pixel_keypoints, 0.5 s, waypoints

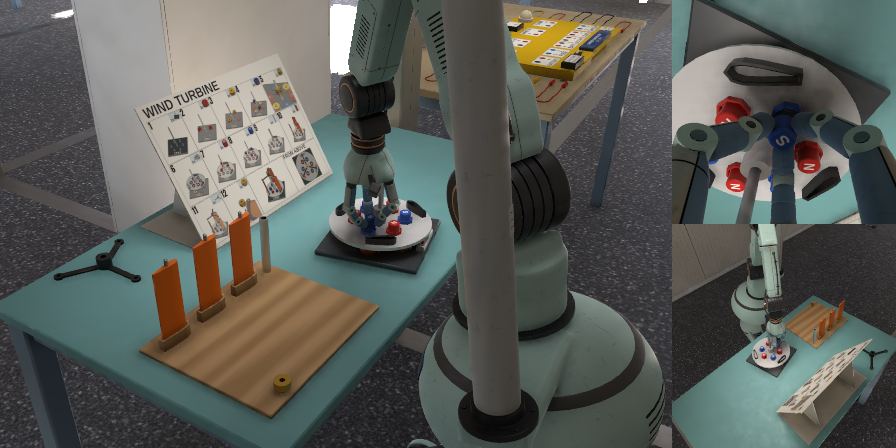R 63 -12 1288, 5 82 57, -90 -21 38, 17, tips 0 -17 146, 14 7 147, -15 8 146. Base. Camera 713, 0 -86 -50

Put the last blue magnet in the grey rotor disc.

R529410501536495503526491499t500506497i492495496m508495496
